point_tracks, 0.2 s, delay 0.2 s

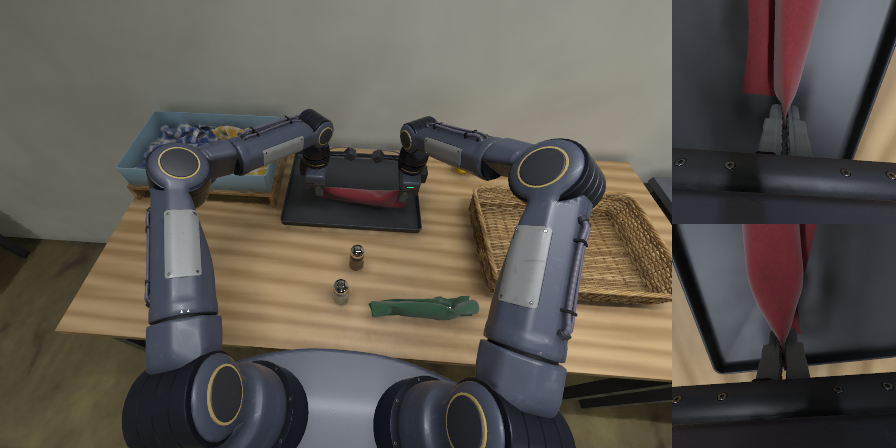R 190 -80 860, 1 54 84, 8 -84 54, 4. L -48 -98 873, 1 54 84, -8 84 -54, 4. Base. Head 5 55. Camera 712, 0 -57 -82
0: (409.7, 166.0, 0.759)
1: (401.4, 198.5, 0.853)
2: (401.1, 192.0, 0.866)
10: (315.9, 159.9, 0.772)
11: (317.9, 192.7, 0.866)
12: (318.9, 186.3, 0.879)
base: (0.000, 0.000, 0.000)
head: (0.086, 0.959)

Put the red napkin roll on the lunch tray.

0: (409.5, 173.4, 0.753)
1: (401.1, 206.7, 0.844)
2: (400.7, 200.1, 0.858)
10: (314.8, 167.4, 0.765)
11: (316.8, 200.9, 0.857)
12: (317.8, 194.5, 0.870)
head: (0.087, 0.960)
